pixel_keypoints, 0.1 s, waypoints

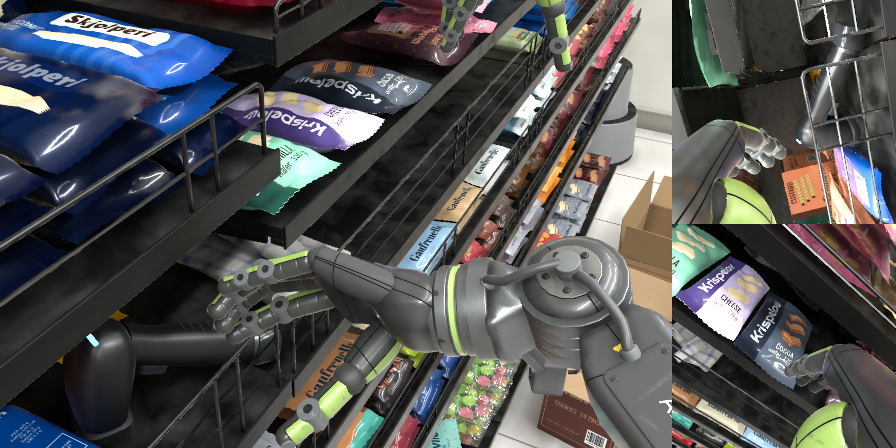R 168 -174 751, 0 83 55, -88 -26 39, 96, tips 15 -12 123, 21 106 124, 4 106 125, -13 107 122, -28 104 102. L -51 108 540, -82 58 -4, 45 59 -67, 88, tips 15 5 125, 21 -98 126, 4 -98 125, -12 -99 122, -28 -99 105. Camera 1581, 0 -83 -55

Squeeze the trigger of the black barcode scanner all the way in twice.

R683098500 L499576566379765557345622554t500500500i500500500m500500499r500500500l500500500
